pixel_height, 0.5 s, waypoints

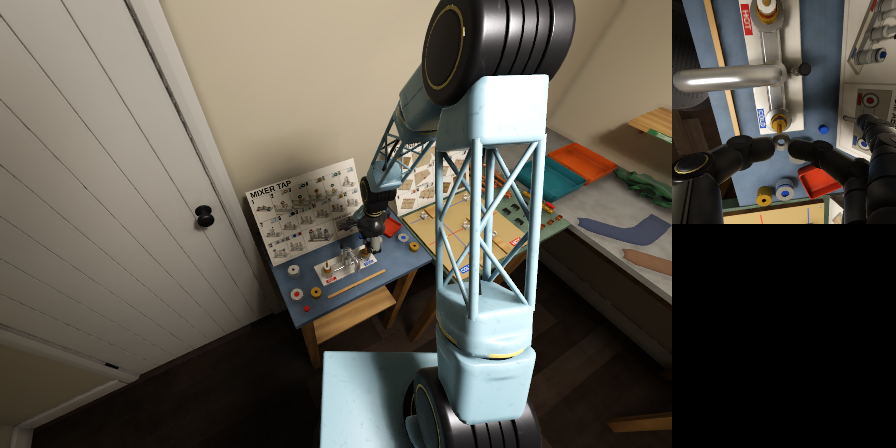R 108 796 575, -3 100 7, -33 -8 94, 14, tips 0 -22 159, 30 95 176, 0 15 161, -30 102 174. Base. Camera 906, 0 77 64, 100 0 0

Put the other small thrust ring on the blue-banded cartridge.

R365241102500500500486t500512494m500483489r500505497 B500500500
